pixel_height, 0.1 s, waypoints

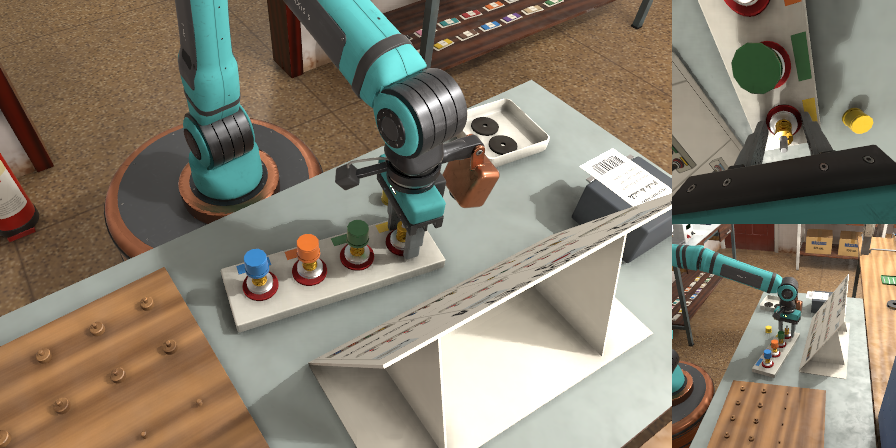R 93 625 506, 0 100 0, -34 0 94, 46. Camera 664, -1 76 65, 100 1 0

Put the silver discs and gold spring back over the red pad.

R403227058500500500499
